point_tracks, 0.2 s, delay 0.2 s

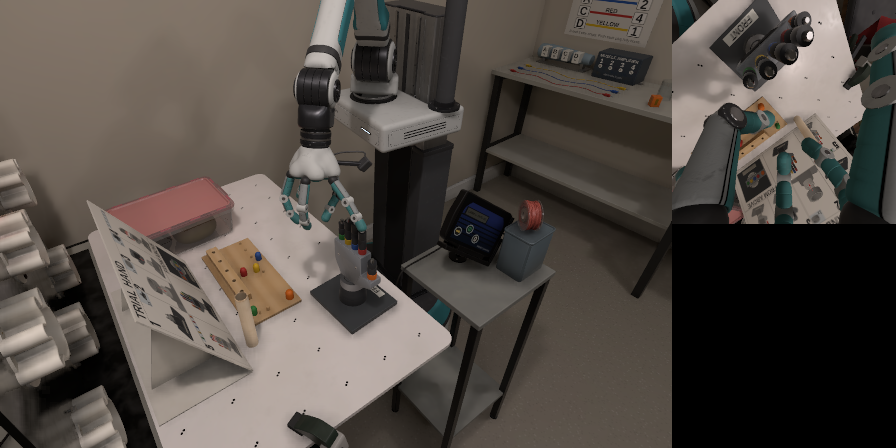R -47 -13 845, -5 93 37, -81 18 -56, 44, tips 0 -30 147, 112 -36 129, 17 24 147, -18 24 147, -111 -36 131. Base. Camera 743, -3 -80 -60
0: (313.8, 159.3, 0.801)
1: (324.8, 214.3, 0.863)
2: (298.5, 219.6, 0.828)
3: (0.000, -0.030, 0.147)
4: (0.112, -0.036, 0.129)
5: (0.017, 0.024, 0.147)
6: (-0.018, 0.024, 0.147)
7: (-0.111, -0.036, 0.131)
base: (0.000, 0.000, 0.000)

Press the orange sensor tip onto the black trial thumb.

0: (286.3, 196.0, 0.841)
1: (301.2, 241.8, 0.915)
2: (274.7, 249.8, 0.884)
4: (0.113, -0.037, 0.130)
5: (0.018, 0.024, 0.147)
6: (-0.018, 0.025, 0.147)
7: (-0.113, -0.037, 0.129)
